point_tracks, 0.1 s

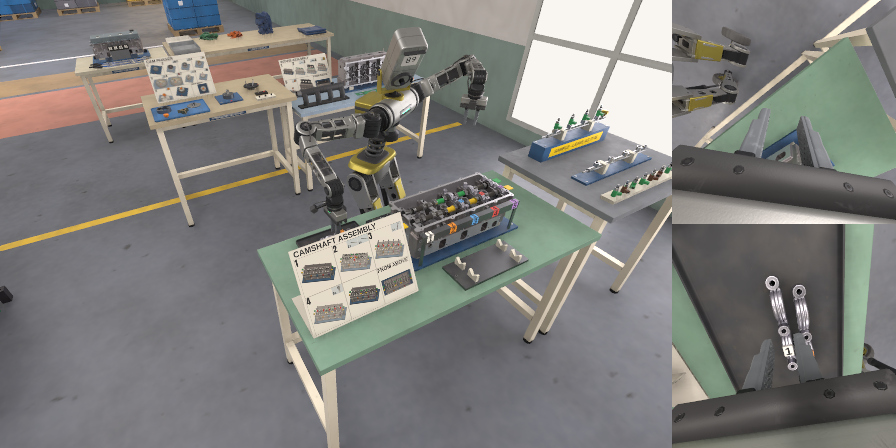R -1 29 1546, 3 78 62, -49 -53 69, 24. L 635 -483 1784, 3 78 62, 91 24 -34, 34. Base. Camera 1042, -3 -78 -62
0: (333.8, 206.5, 1.471)
1: (337.4, 233.1, 1.530)
2: (332.1, 227.3, 1.561)
10: (473.9, 96.0, 1.710)
11: (474.6, 122.0, 1.775)
12: (462.9, 120.3, 1.793)
base: (0.000, 0.000, 0.000)

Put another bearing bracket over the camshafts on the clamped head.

0: (334.0, 207.7, 1.474)
1: (337.6, 234.2, 1.533)
2: (332.3, 228.4, 1.564)
